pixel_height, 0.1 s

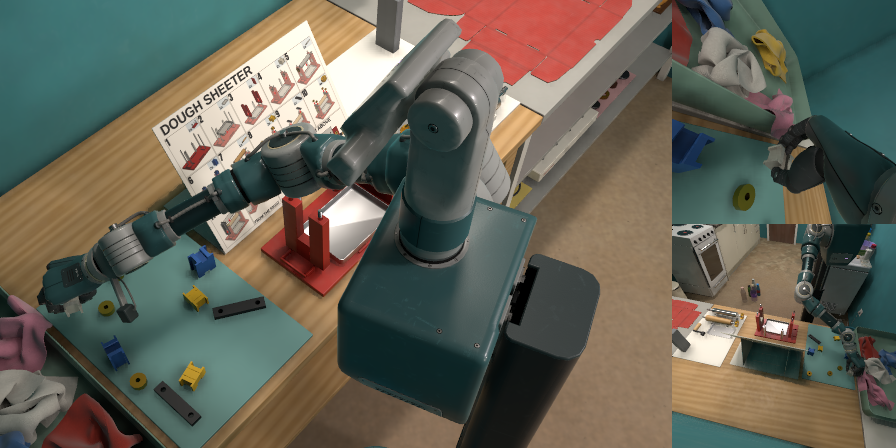R -485 1154 693, -25 93 27, -92 -14 -36, 23, tips 15 27 125, 23 65 126, 7 66 125, -10 41 58, -22 41 53. Base. Camera 1220, 0 80 60, 100 0 0

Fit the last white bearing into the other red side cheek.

R085289096500500500485t501519494i499490497m500491497r500501499l500500500 B500500500
